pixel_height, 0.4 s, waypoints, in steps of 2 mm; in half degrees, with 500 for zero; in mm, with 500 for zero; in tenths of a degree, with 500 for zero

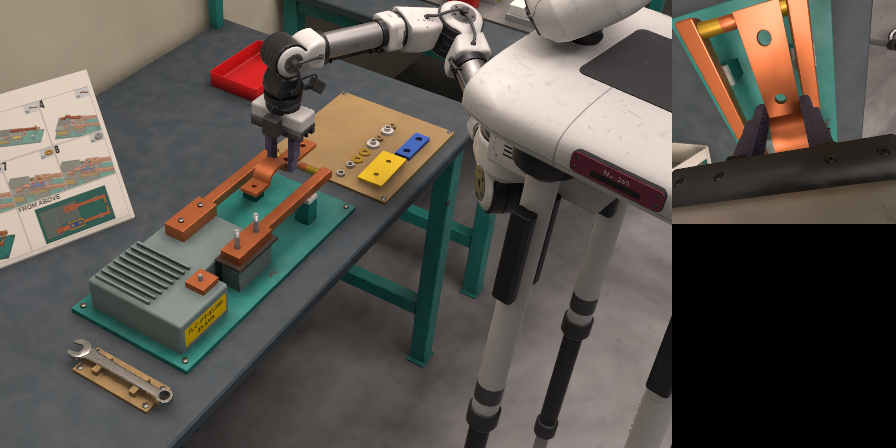R -55 1035 1450, 0 100 -1, 84 0 -53, 36. Base. Camera 2044, 3 63 77, 100 -5 0

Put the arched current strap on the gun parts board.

R312123502500500500464 B500500500
